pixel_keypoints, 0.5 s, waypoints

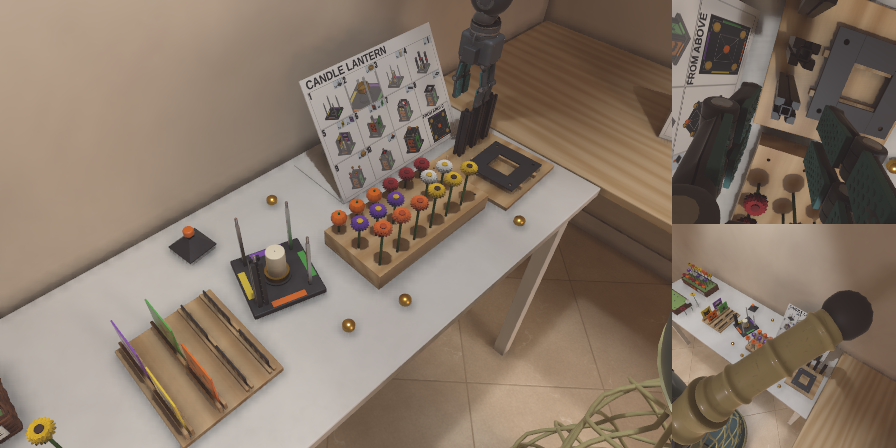R 318 -310 1231, 0 69 73, 71 51 -49, 45. Base. Camera 878, 0 -69 -73

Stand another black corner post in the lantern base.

R642241509623304506642318510 B500500500
